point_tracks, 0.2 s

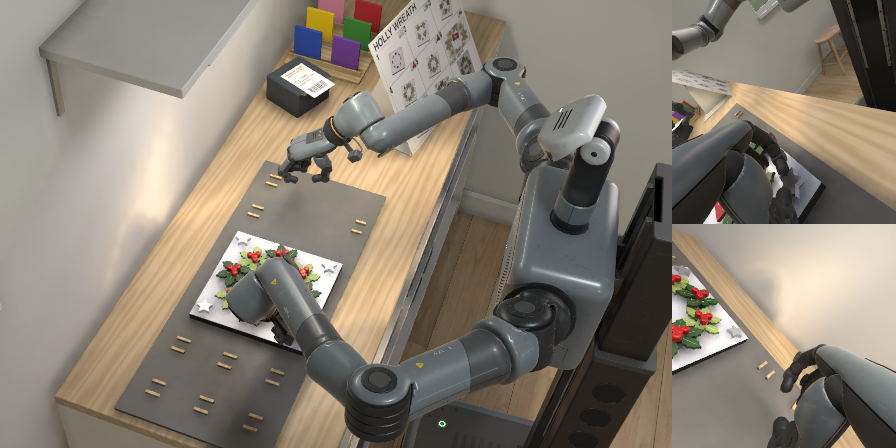R -68 -94 1971, -7 67 74, -100 -10 -1, 16, tips 17 24 108, 26 68 109, 6 44 74, -13 40 66. L -81 211 1774, -7 67 74, -64 54 -55, 5, tips 17 -30 107, 25 -58 109, 6 -45 63, -14 -43 56. Base. Camera 1486, 7 -68 -73
0: (306.3, 138.4, 1.883)
1: (311.8, 180.3, 1.971)
2: (295.2, 178.7, 1.971)
3: (0.017, 0.024, 0.108)
4: (0.026, 0.068, 0.109)
5: (0.006, 0.044, 0.074)
6: (-0.013, 0.040, 0.066)
10: (295.5, 293.5, 1.685)
11: (289.0, 335.0, 1.767)
12: (297.6, 327.1, 1.781)
13: (0.017, -0.030, 0.107)
14: (0.025, -0.058, 0.109)
15: (0.006, -0.045, 0.063)
16: (-0.014, -0.043, 0.056)
base: (0.000, 0.000, 0.000)

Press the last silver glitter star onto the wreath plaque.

0: (306.3, 138.3, 1.883)
1: (311.9, 180.3, 1.972)
2: (295.1, 178.6, 1.971)
3: (0.017, 0.023, 0.107)
10: (295.4, 294.5, 1.687)
11: (289.8, 335.1, 1.770)
12: (296.6, 328.8, 1.781)
13: (0.018, -0.035, 0.105)
14: (0.025, -0.052, 0.106)
15: (0.006, -0.044, 0.064)
16: (-0.013, -0.043, 0.056)
